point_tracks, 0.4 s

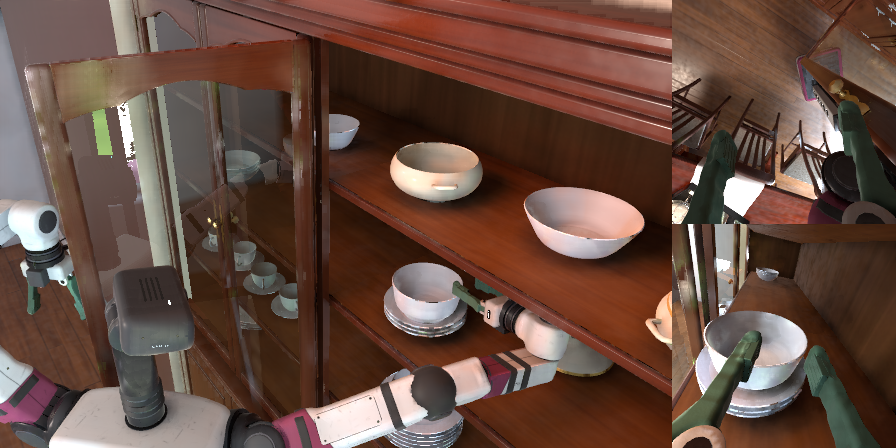R 278 130 1230, -48 -32 82, 88 -17 45, 45. L -566 174 1218, -1 88 48, 99 8 -14, 100. Camera 851, 1 -88 -48
0: (511.2, 311.6, 1.132)
1: (457.1, 289.2, 1.216)
2: (481.5, 282.4, 1.245)
10: (45.2, 258.6, 1.160)
11: (85.9, 311.1, 1.210)
12: (31.9, 305.2, 1.226)

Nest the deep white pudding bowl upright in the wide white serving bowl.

0: (501.3, 294.2, 1.170)
1: (454.4, 277.2, 1.268)
2: (480.1, 275.5, 1.291)
10: (45.2, 258.4, 1.161)
11: (85.8, 311.0, 1.210)
12: (31.8, 305.1, 1.227)
